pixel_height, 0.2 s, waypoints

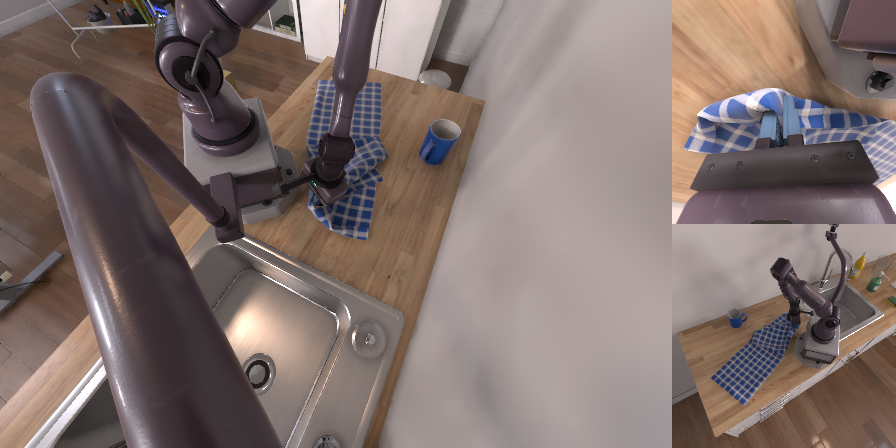R -44 464 305, -25 97 9, -59 -22 77, 4. Camera 506, 0 90 45, 100 0 0

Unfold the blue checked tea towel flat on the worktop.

R317197036500500500503
